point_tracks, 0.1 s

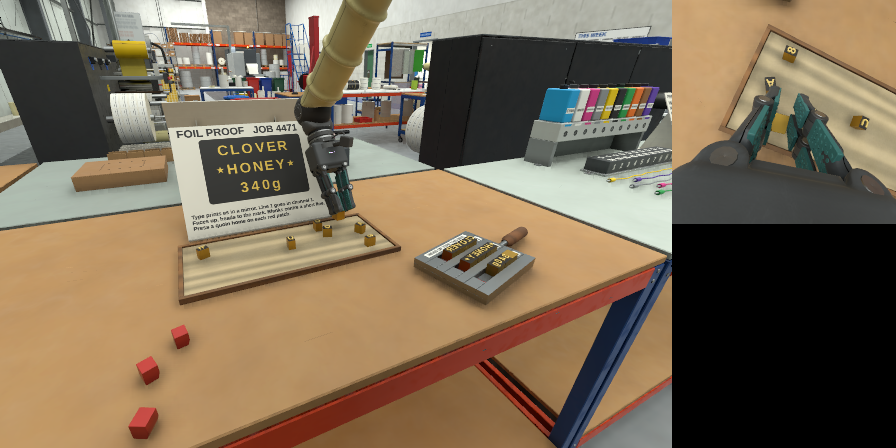R 11 -46 747, 28 96 -5, -85 23 -48, 21. Base. Camera 1210, 0 -90 -43
0: (325.1, 154.8, 0.752)
1: (346.9, 201.8, 0.756)
2: (332.3, 205.2, 0.737)
base: (0.000, 0.000, 0.000)

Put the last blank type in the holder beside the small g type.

0: (326.1, 149.6, 0.745)
1: (346.9, 197.4, 0.747)
2: (334.2, 200.2, 0.731)
